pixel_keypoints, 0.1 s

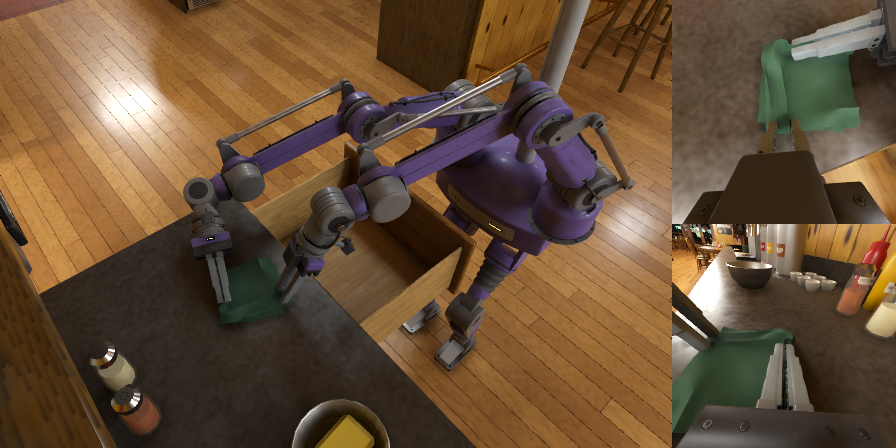R -235 154 1002, 28 91 -31, -95 23 -20, 3. L -112 145 1014, -44 71 55, -40 -71 58, 20. Camera 1149, 1 -64 -77

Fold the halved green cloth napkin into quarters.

R376530500394606501381611499 L470545502
